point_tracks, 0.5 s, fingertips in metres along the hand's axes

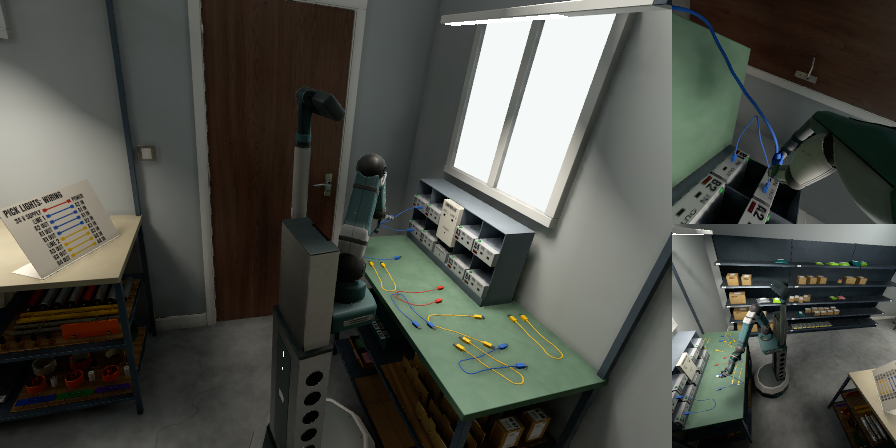R 261 -34 1794, 73 26 64, -52 -39 76, 3, tips 16 33 124, 16 58 126, 7 45 62. Base. Camera 918, 10 -91 -41
0: (372.3, 209.1, 1.718)
1: (390.1, 216.9, 1.786)
2: (387.1, 215.1, 1.803)
3 thumb: (0.016, 0.033, 0.124)
4 index: (0.016, 0.058, 0.126)
5 middle: (0.007, 0.045, 0.062)
base: (0.000, 0.000, 0.000)

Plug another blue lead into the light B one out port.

0: (380.7, 218.4, 1.808)
1: (396.4, 229.2, 1.870)
2: (394.2, 227.6, 1.886)
3 thumb: (0.018, 0.049, 0.119)
4 index: (0.019, 0.042, 0.120)
5 middle: (0.007, 0.045, 0.063)
